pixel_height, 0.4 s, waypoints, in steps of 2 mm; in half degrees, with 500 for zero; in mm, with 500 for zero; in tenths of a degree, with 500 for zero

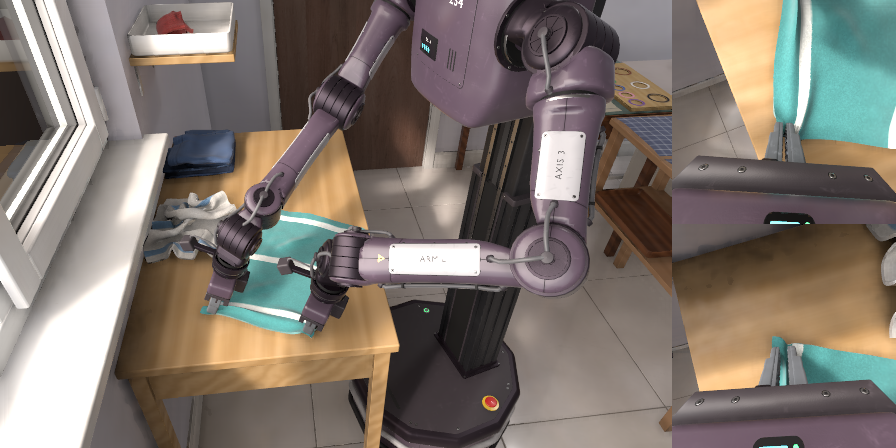R -252 799 704, -37 93 2, 6 0 100, 10. L -48 794 645, -28 96 9, 31 0 95, 3. Base. Camera 1577, 0 64 77, 100 0 0

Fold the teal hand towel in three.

R214302387501500500497 L309326390500500499497 B500500500
